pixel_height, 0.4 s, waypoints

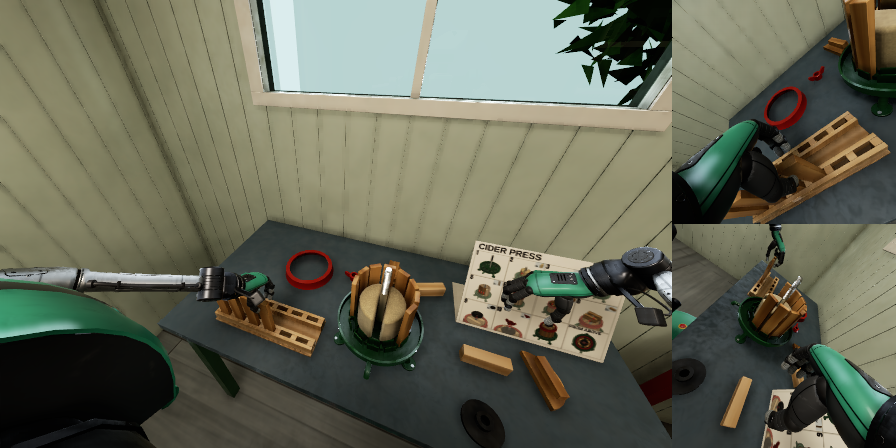R 466 498 324, 0 100 0, -86 0 51, 65, tips 15 6 124, 21 87 126, 4 87 126, -13 87 122, -27 89 109. L -222 591 419, 0 100 0, -35 0 -94, 36, tips 15 -21 124, 24 -72 125, 7 -72 125, -10 -40 66, -21 -39 60. Base. Camera 770, 0 58 81, 100 0 0

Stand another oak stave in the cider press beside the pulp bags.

R527311271500500500499t500500500m500500500r500501500l500500500 L262304166500500500501t500500500i500500500m500500500r500500500l500500500 B500500500
